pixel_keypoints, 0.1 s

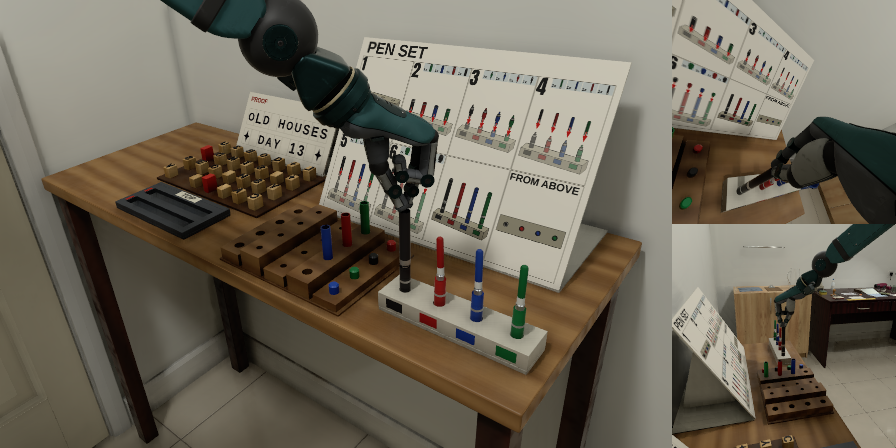R 79 -28 661, 12 86 49, 98 -18 7, 0, tips 15 44 124, 21 51 126, 7 43 64. Camera 1257, -7 -87 -48

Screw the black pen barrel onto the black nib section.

R559319503558469503575465503t502515494i498485493m500501499
